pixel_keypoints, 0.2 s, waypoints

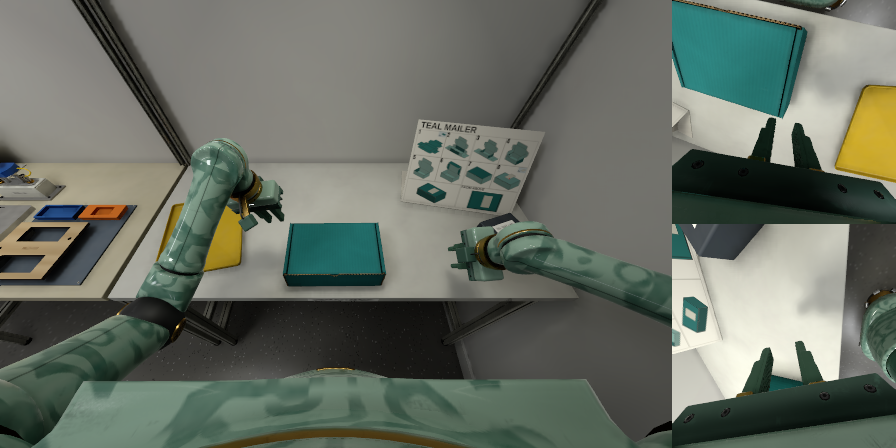R 307 85 589, -7 21 98, 7 98 -21, 32. L -158 -18 588, 21 42 88, -98 11 18, 24. Base. Head 0 52. Camera 1493, 0 -61 -79

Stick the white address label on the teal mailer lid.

R704566510658534499658563523 L413451500430490501446488501 B500500500 E501500
